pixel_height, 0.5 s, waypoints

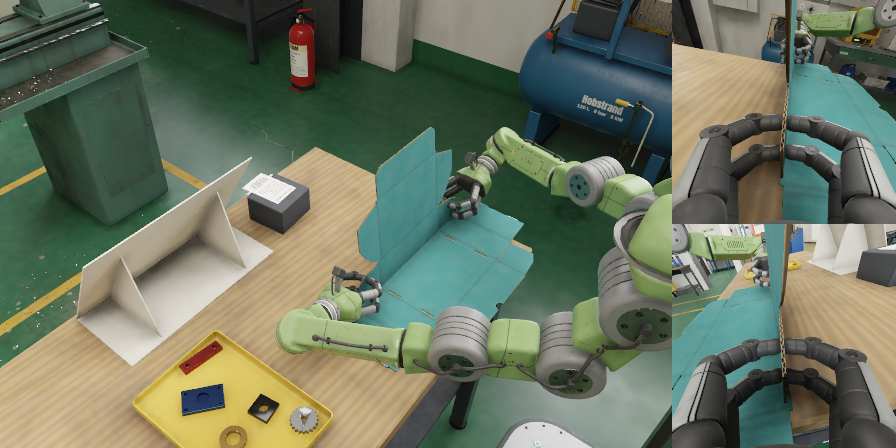R 284 977 1125, -66 33 -67, -67 13 73, 0, tips 18 -8 130, 18 6 130, -18 6 130, -18 -8 131. L 74 976 873, 57 31 76, 82 -13 -56, 0, tips 18 8 130, 18 -6 130, -18 -7 130, -18 8 131. Base. Camera 1018, 0 67 74, 100 0 0

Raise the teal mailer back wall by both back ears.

R437209043502531501500t500509494i500483488m500485489r500517489 L360282043499462503501t500491494i500515491m500514490r500482488 B500500500
